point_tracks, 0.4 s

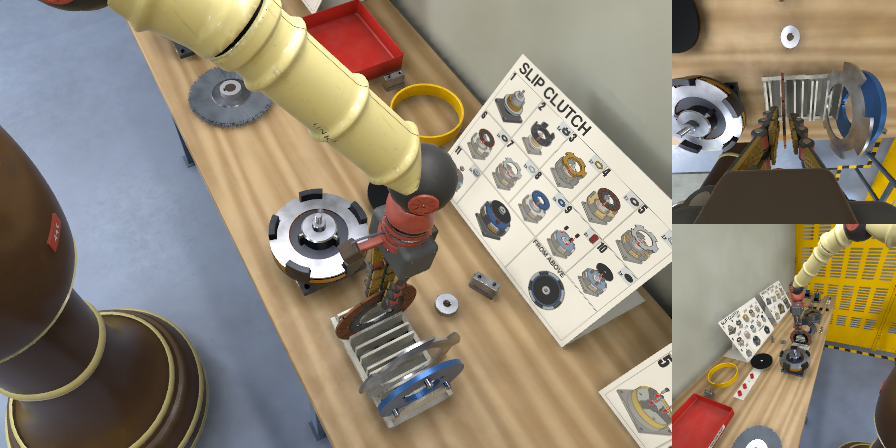R 75 106 896, -9 57 81, 46 75 -48, 16. Base. Camera 962, 0 -54 -84
0: (397.2, 250.0, 0.798)
1: (377.8, 282.2, 0.904)
2: (389.4, 300.9, 0.887)
base: (0.000, 0.000, 0.000)

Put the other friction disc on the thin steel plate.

0: (395.3, 253.0, 0.804)
1: (376.4, 284.6, 0.911)
2: (387.9, 303.2, 0.893)
